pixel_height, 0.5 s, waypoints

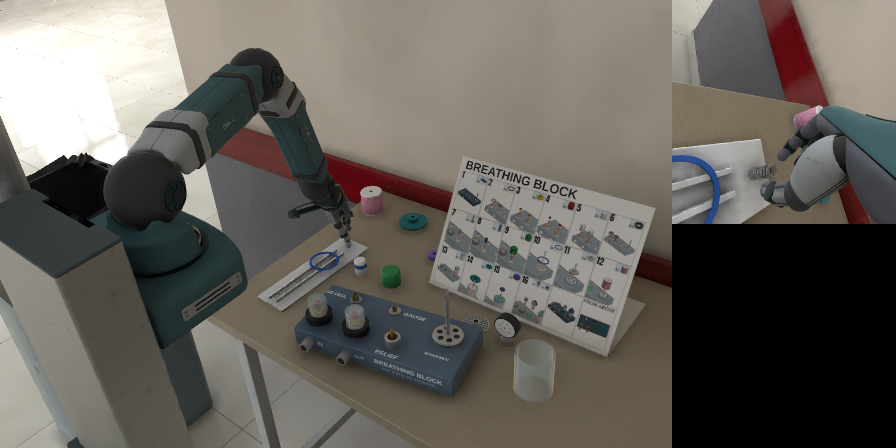R -83 945 1419, 24 97 -3, 11 0 99, 18, tips 15 24 124, 15 70 125, 7 43 75. Base. Camera 996, -6 54 84, 99 12 0

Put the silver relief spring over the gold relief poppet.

R346233044501500500499t500502500i500498500m500500500
